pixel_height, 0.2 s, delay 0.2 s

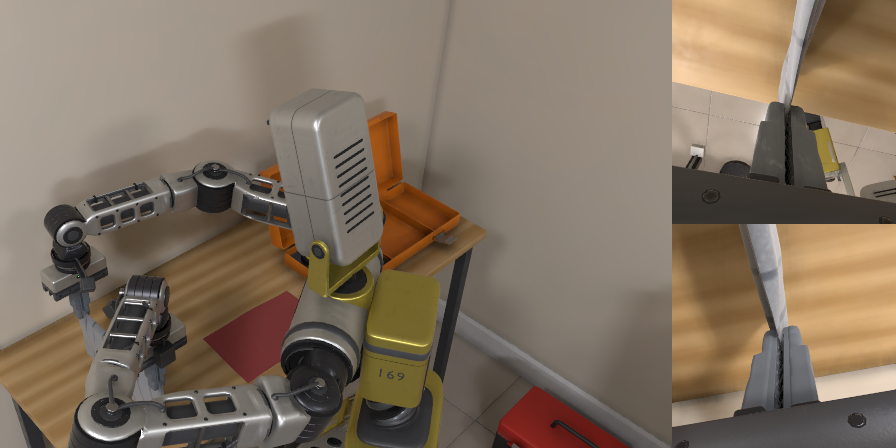R -436 1059 1053, -1 100 -1, -68 -2 -73, 2. L -259 1060 885, -1 100 -1, 68 2 73, 2. Base. Camera 1208, 4 61 79, 100 -6 0

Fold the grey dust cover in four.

R091312127495500504499 L165382127496500504499 B500500500
